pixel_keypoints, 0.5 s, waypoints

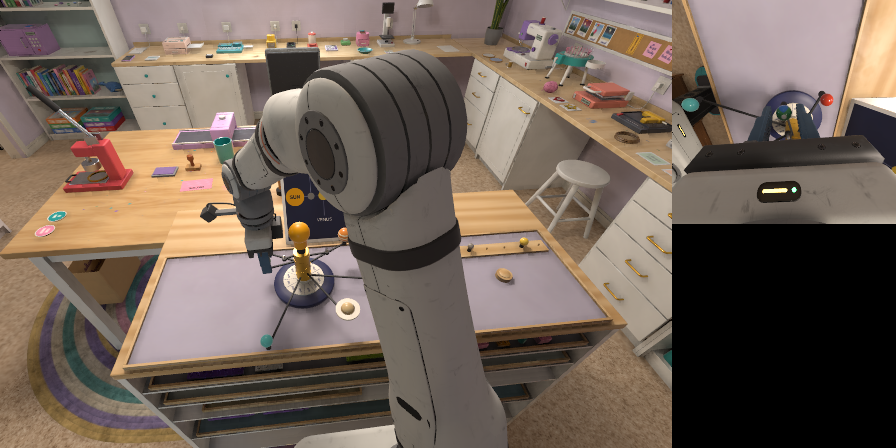R -153 81 704, 0 74 68, -17 -67 73, 34. Base. Camera 658, 0 -74 -67

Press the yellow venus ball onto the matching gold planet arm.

R419463466 B500500500
